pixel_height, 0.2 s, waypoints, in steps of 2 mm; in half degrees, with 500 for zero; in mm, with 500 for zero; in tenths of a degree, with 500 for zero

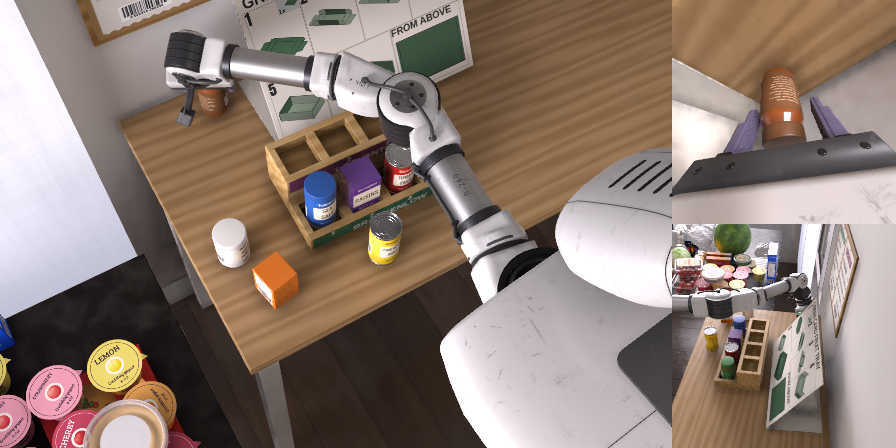R -231 1185 935, 0 90 44, -100 0 -1, 70. Base. Camera 2067, 0 88 48, 100 0 0

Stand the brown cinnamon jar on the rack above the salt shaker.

R208085441500500500493 B501500500
